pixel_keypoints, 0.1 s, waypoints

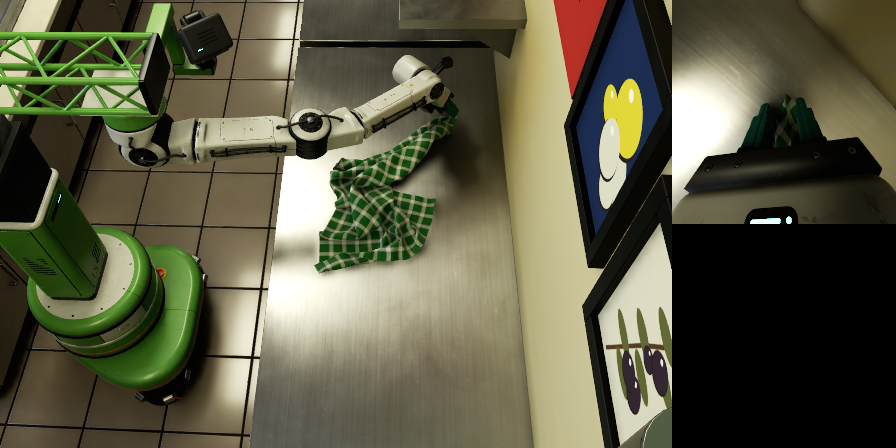R 313 -320 1868, 54 28 79, 69 39 -61, 34. Camera 2339, -5 -54 -84

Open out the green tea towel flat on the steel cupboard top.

R588298488599322488614330488
